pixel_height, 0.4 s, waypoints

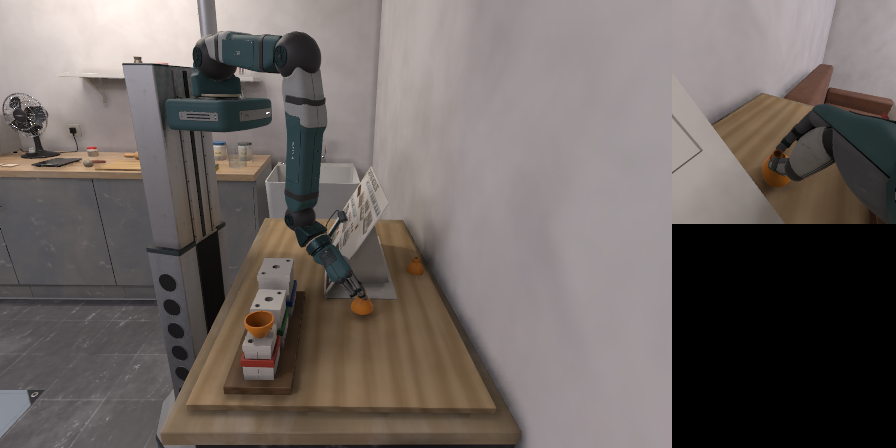R 71 451 723, 61 79 6, 13 -2 -99, 4, tips 15 32 124, 16 58 125, 7 44 64. Base. Camera 528, 1 36 93, 100 -2 0

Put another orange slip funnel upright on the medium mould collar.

R365294086490483521496t501508498i501492498m500500499 B500500500
